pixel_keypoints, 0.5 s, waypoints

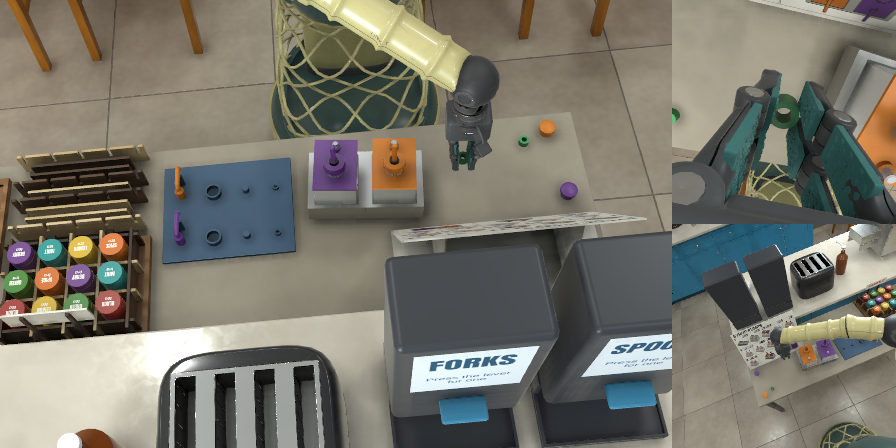R 248 -135 1541, 7 46 88, -100 2 7, 17. Camera 2289, -5 -45 -89

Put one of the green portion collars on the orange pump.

R556314451564372454548371454
